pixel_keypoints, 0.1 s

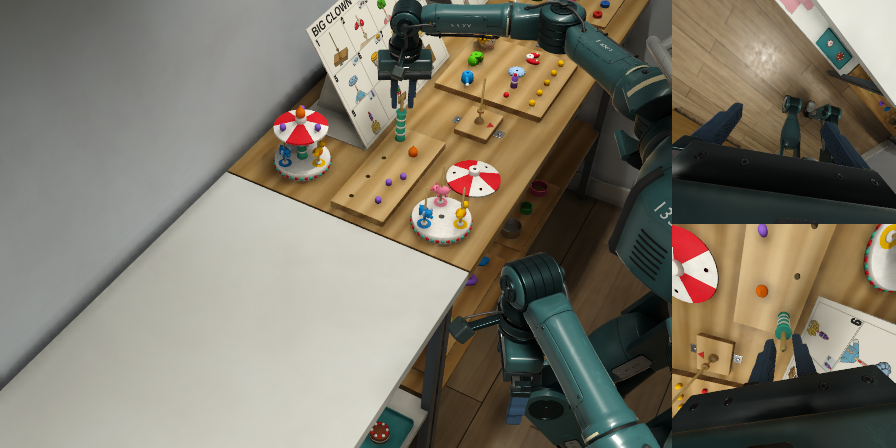R 144 -265 1889, 1 71 71, -100 1 1, 24. L 242 218 1219, 1 71 71, 4 -71 71, 110. Base. Camera 1261, -1 -71 -71

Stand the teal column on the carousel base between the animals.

R566251496 L683650500 B500500500
